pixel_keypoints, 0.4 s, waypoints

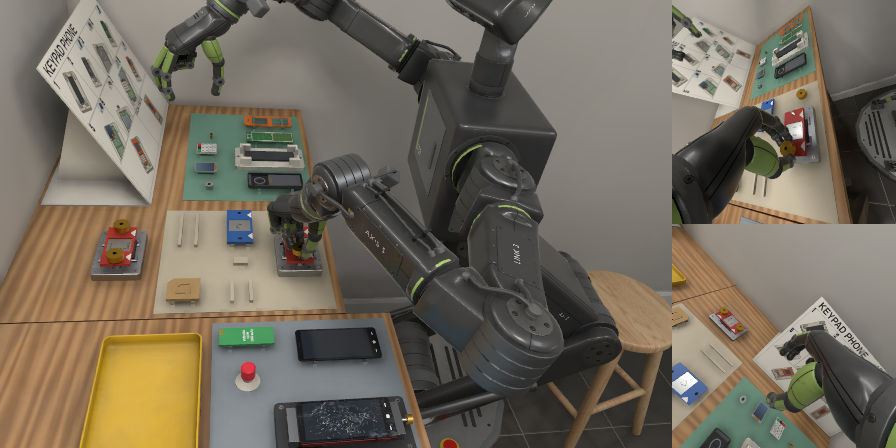R -248 -232 985, -12 79 60, -92 15 -37, 62, tips 15 8 124, 24 85 125, 7 85 125, -10 41 66, -21 39 60. L -59 37 947, -12 79 60, 53 56 -64, 17, tips 15 -31 124, 24 -63 125, 6 -63 126, -10 -43 56, -22 -42 51. Camera 656, 12 -79 -60

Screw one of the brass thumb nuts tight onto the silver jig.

R354195500381297501330301499t500500500i500500500m500500500r500500500l500500499 L471441499467537504462525494t501489497i499506498m500508497r500500500l501500500
